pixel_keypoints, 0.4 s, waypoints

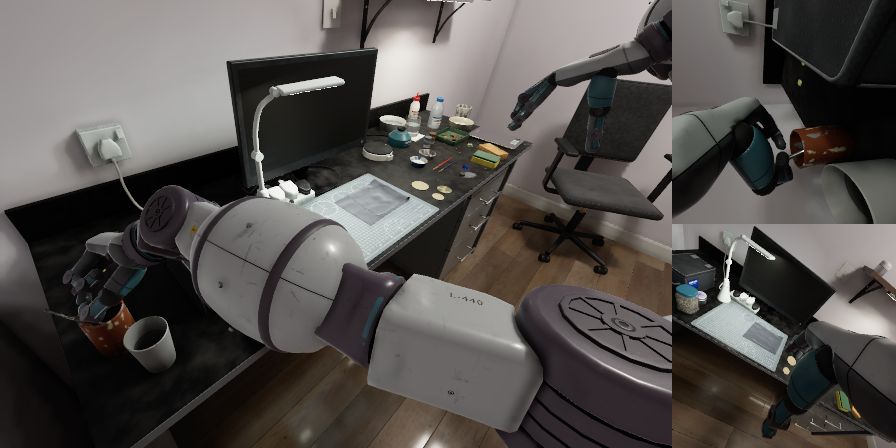R 436 -185 608, -6 79 61, -71 -47 53, 119, tips 21 -14 152, 30 130 154, 6 130 155. L -402 133 472, -58 81 -6, 71 47 -53, 0, tips 24 -44 134, 27 -70 136, 9 -55 82. Camera 530, 6 -79 -61

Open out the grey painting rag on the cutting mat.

R748264500 L290531500246637489240614509t500513500i498486500m500500510
